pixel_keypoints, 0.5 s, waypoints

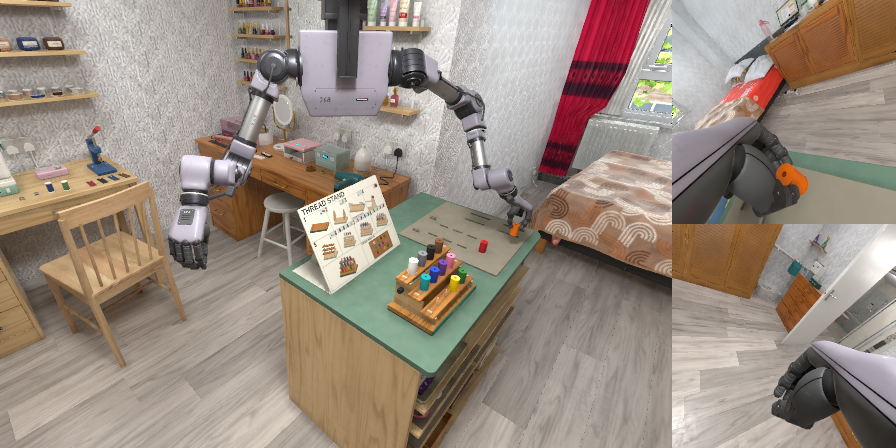R -327 93 843, -1 87 50, -1 50 -87, 3, tips 15 37 125, 21 56 125, 5 55 125, -12 57 122, -30 57 109. L 711 6 1363, -1 87 50, -100 1 -4, 22, tips 15 -28 124, 22 -65 126, 5 -64 125, -12 -41 60, -27 -39 54. Base. Camera 1510, 2 -87 -49

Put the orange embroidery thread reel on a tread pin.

R357491500369550504363561496t499501499i500500500m500501501r500500500l500500500 L681468450667509457675511452t501495499i500503500m500501500r500500502l500501502 B500500500
